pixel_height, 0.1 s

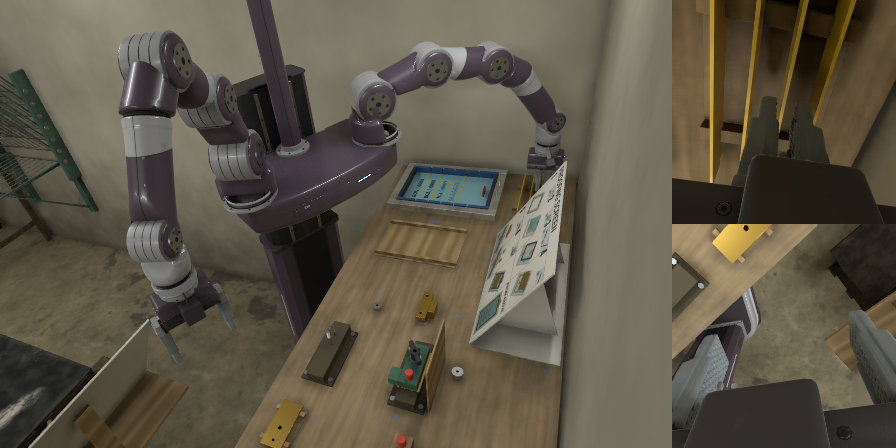R -334 607 540, 0 100 0, -82 0 -58, 94. L 511 843 1212, 0 100 0, 91 0 -41, 13. Base. Camera 904, -9 59 80, 99 15 0

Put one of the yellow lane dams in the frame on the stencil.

R203336297 L540190043500500500500 B500500500
